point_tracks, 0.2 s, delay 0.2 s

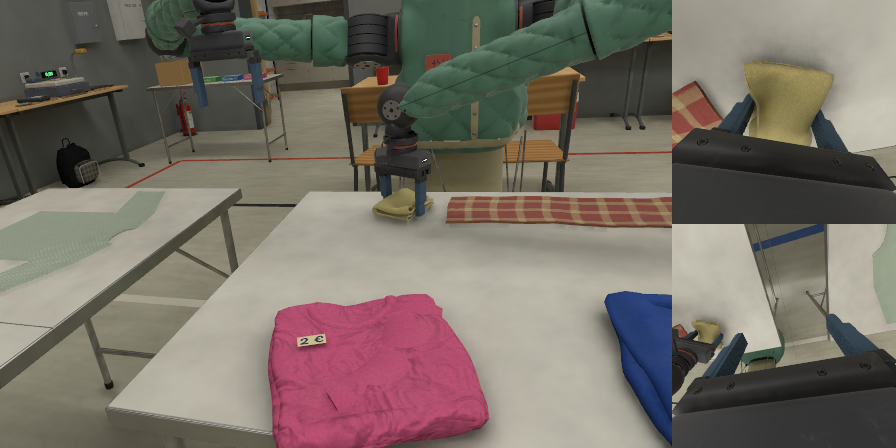R -205 -244 934, 9 92 38, -96 -2 28, 110. L 143 -38 1017, 9 92 38, -71 -21 67, 74. Camera 1100, -9 -92 -38
0: (218.1, 31.5, 0.888)
1: (260.1, 95.8, 0.916)
2: (200.0, 99.4, 0.953)
10: (400.3, 149.5, 0.971)
11: (385.3, 201.0, 1.049)
12: (421.0, 209.2, 0.985)

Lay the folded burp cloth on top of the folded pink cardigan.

0: (218.2, 31.5, 0.888)
1: (260.2, 95.9, 0.916)
2: (200.1, 99.4, 0.952)
10: (400.1, 149.3, 0.971)
11: (386.2, 201.0, 1.047)
12: (419.7, 208.7, 0.987)
